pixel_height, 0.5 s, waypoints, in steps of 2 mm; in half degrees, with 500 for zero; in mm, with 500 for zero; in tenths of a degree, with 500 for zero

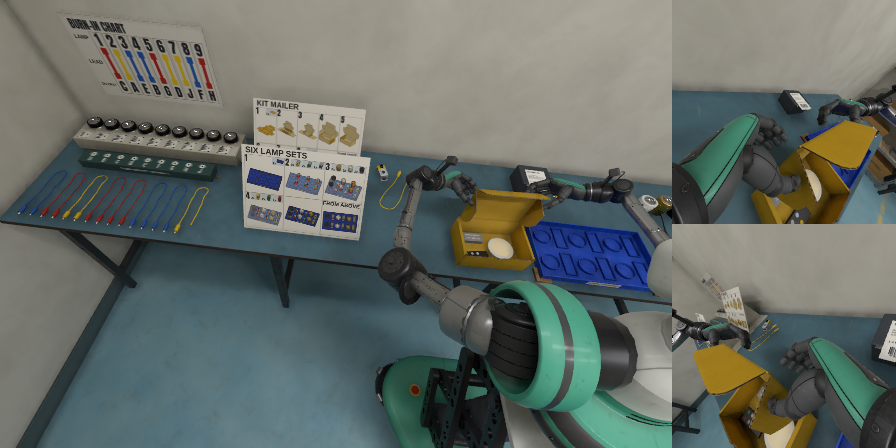R 697 759 654, -82 45 -34, -32 12 94, 54, tips 15 12 125, 21 81 125, 4 81 125, -12 81 122, -27 83 110. L 487 760 666, 78 46 -43, -42 -12 -90, 55, tips 15 -11 124, 21 -81 125, 4 -81 126, -12 -81 121, -28 -83 110. Base. Camera 1746, 4 82 58, 100 -5 0

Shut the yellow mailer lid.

R532199493501498500498t502502500i500500500m500500500r500499500l500500500 L473195493500502500496t503497500i500500500m500500500r500500500l500500500
